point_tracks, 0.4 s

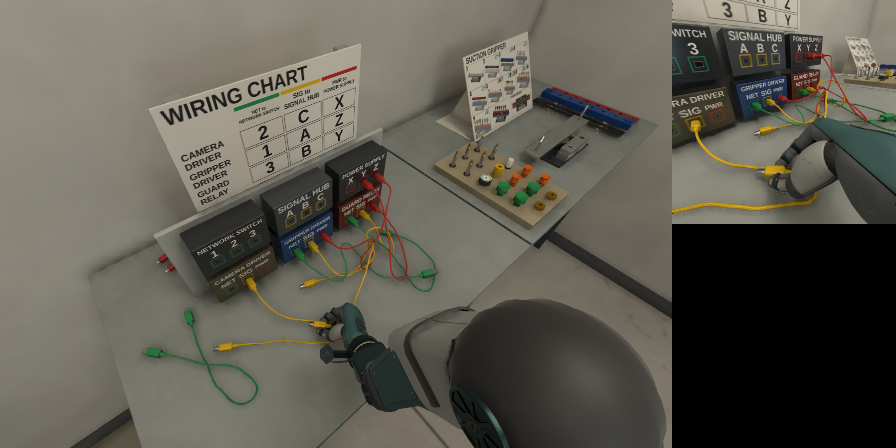R -28 225 705, -66 30 69, 33 -71 62, 2, tips 14 34 124, 16 58 126, 7 44 67. Base. Head 53 49. Camera 698, 0 -66 -75
0: (360.4, 318.6, 0.622)
1: (320.6, 327.9, 0.698)
2: (324.1, 319.0, 0.712)
3: (0.014, 0.034, 0.124)
4: (0.016, 0.058, 0.126)
5: (0.007, 0.044, 0.067)
base: (0.000, 0.000, 0.000)
head: (0.918, 0.849)

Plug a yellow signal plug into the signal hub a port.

0: (366.1, 308.4, 0.628)
1: (326.5, 317.1, 0.707)
2: (329.9, 309.4, 0.719)
3: (0.016, 0.039, 0.124)
4: (0.016, 0.051, 0.124)
